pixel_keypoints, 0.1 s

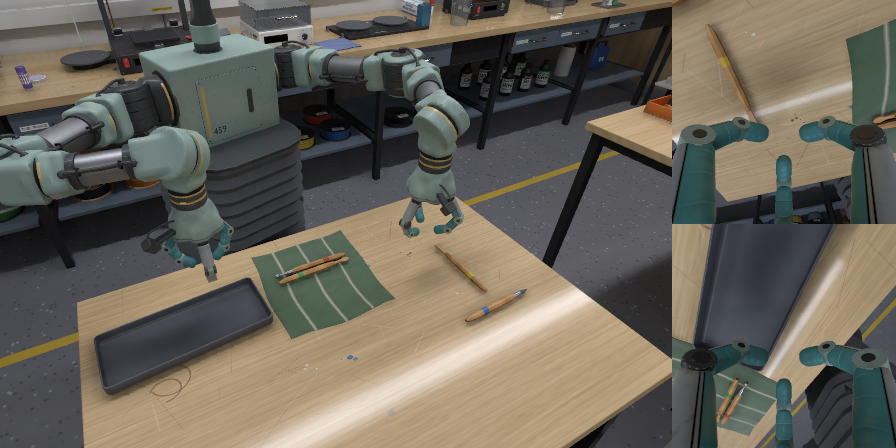R -242 80 802, 1 79 61, -44 -55 71, 37, tips 0 -27 133, 23 13 133, -23 13 133. L 183 11 885, 0 79 61, -78 39 -50, 38, tips 0 27 133, 23 -13 133, -23 -14 133. Base. Camera 628, 0 -79 -61

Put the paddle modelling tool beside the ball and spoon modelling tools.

R358485500t500500500i500500500m500500500 L605430503587510507605497499t500500500i500500500m500500500
